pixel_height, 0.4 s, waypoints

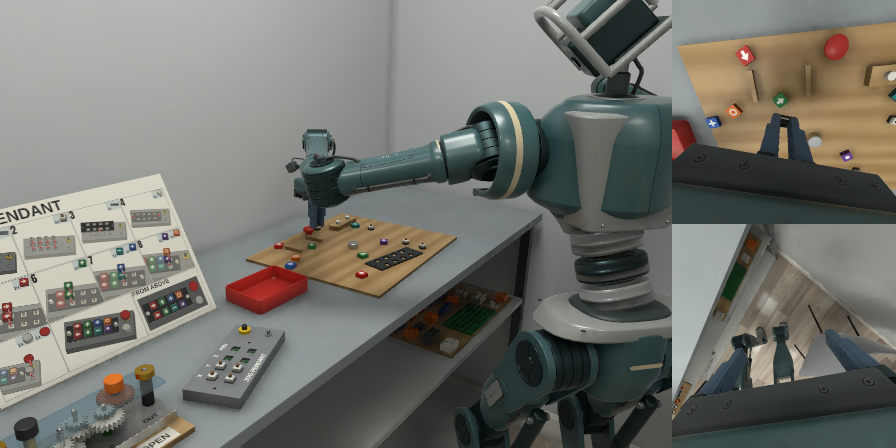R 662 344 1420, 0 100 0, 98 0 18, 110. L -48 470 1374, -1 100 0, 78 1 62, 12. Base. Camera 549, 0 33 95, 100 0 0

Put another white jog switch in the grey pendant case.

R593170205500500500500 L303242077499480499488 B500500500
